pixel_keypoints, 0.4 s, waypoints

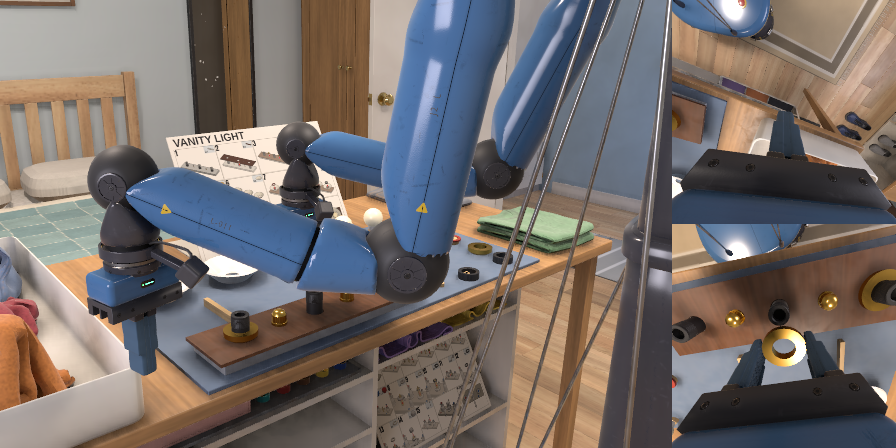R -61 81 1119, 0 95 31, -77 20 -61, 55. L -231 164 761, 0 95 30, -61 24 -75, 0. Base. Camera 1319, 0 -95 -31

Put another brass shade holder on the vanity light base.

R475482481490574479460587484 L298564500300707501314698500 B500500500
